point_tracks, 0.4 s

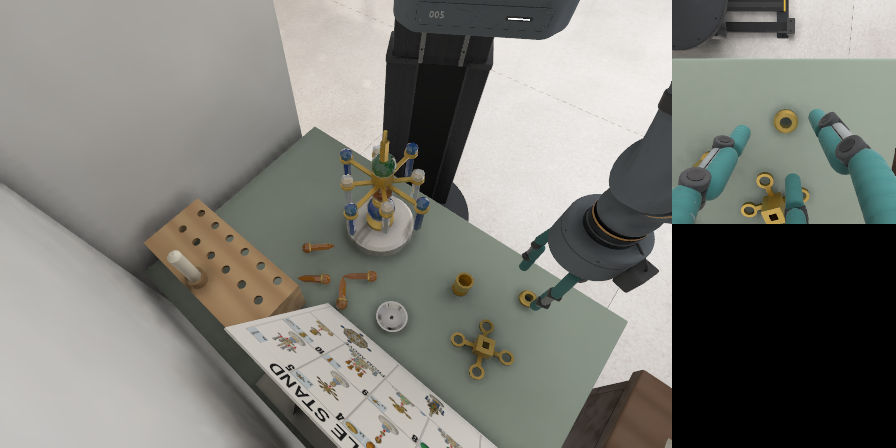R 352 100 633, 7 49 87, 100 -5 -5, 66. Base. Camera 706, -7 -50 -86
0: (578.2, 252.2, 0.529)
1: (517.1, 283.3, 0.635)
2: (569.0, 281.3, 0.631)
base: (0.000, 0.000, 0.000)

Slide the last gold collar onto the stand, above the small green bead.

0: (575.2, 255.5, 0.539)
1: (515.7, 286.1, 0.645)
2: (567.0, 284.1, 0.640)
